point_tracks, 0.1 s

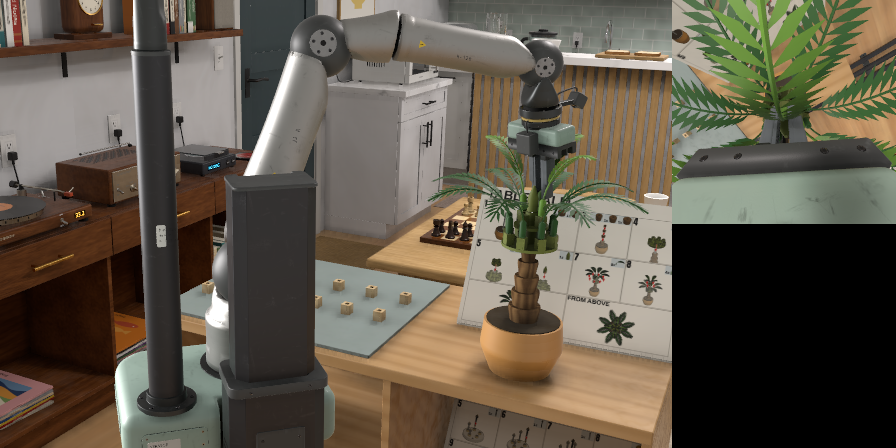R 361 -59 1463, 11 93 36, 59 23 -78, 10. Base. Camera 686, 2 -96 -28
0: (539.8, 123.0, 1.420)
1: (534.7, 187.8, 1.475)
2: (548.2, 191.3, 1.451)
base: (0.000, 0.000, 0.000)

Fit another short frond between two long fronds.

0: (539.5, 125.9, 1.421)
1: (536.7, 191.1, 1.472)
2: (545.6, 193.4, 1.457)
